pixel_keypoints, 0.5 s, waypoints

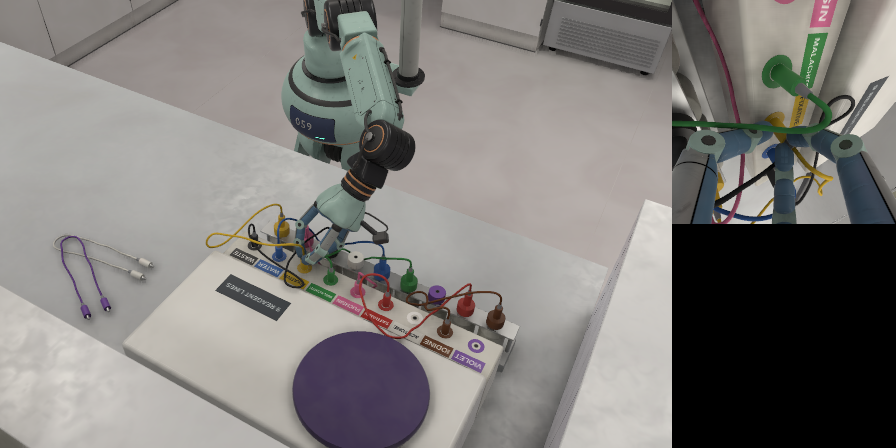R -52 58 1199, -56 77 31, -66 -19 -73, 11, tips 0 -20 146, 9 6 145, -9 5 145. Base. Camera 1027, 1 -71 -70

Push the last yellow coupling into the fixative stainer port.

R507467496474543493467541500t500500500i491495495m508496496 B500500500
